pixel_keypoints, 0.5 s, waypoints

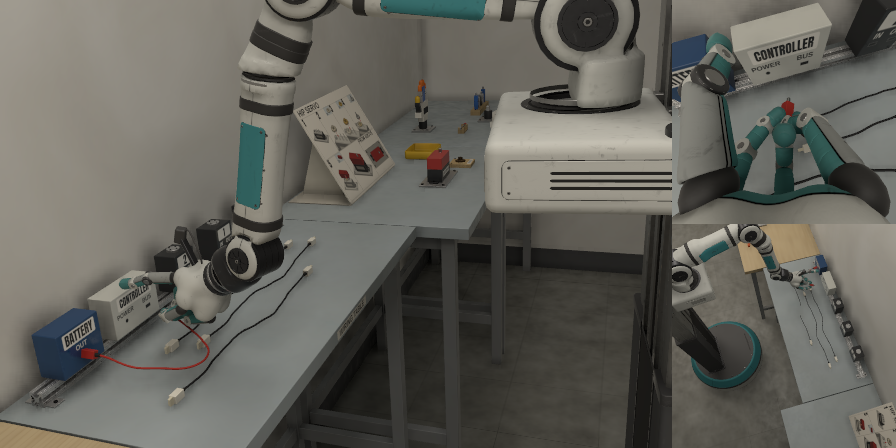R -289 153 1253, -66 43 62, 73 58 37, 71, tips 0 -91 147, -12 7 125, 8 16 150, 13 -17 93, -3 -5 145. Base. Camera 610, -7 -94 -33

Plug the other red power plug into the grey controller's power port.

R361592530296623505330654511i499500500m492489494r500500500l508507494
